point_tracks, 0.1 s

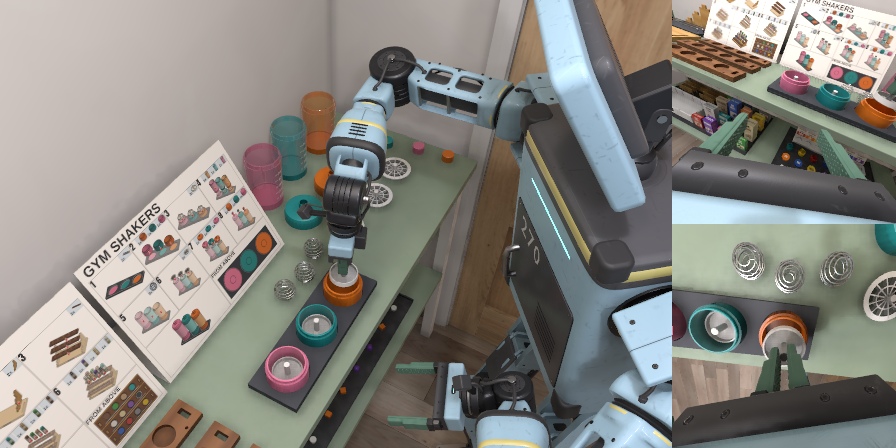R 16 88 1279, 0 68 73, 16 -73 67, 11. L 118 317 1128, -93 7 36, 21 -72 66, 96. Base. Camera 1106, 0 -68 -74
0: (343.2, 226.4, 1.191)
1: (341.6, 270.3, 1.269)
2: (343.7, 259.2, 1.290)
10: (462.6, 395.4, 1.085)
11: (402.0, 365.7, 1.167)
12: (393.5, 422.2, 1.090)
base: (0.000, 0.000, 0.000)

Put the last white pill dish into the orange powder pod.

0: (343.2, 227.0, 1.192)
1: (342.0, 268.8, 1.274)
2: (343.4, 261.5, 1.287)
10: (462.7, 395.4, 1.085)
11: (402.1, 365.6, 1.167)
12: (393.6, 422.2, 1.090)
